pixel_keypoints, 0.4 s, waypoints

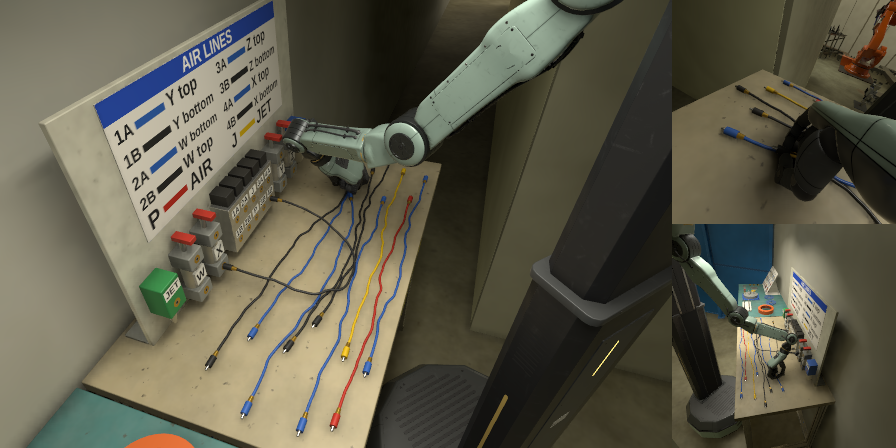R 37 -115 1297, 3 48 88, 98 14 -11, 0, tips 20 45 127, 25 70 128, 8 53 78, -14 50 70. Base. Camera 762, 0 -76 -66

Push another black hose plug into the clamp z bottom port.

R511406499506441499515443499t505520489i503483491m500500498r500502497 B500500500
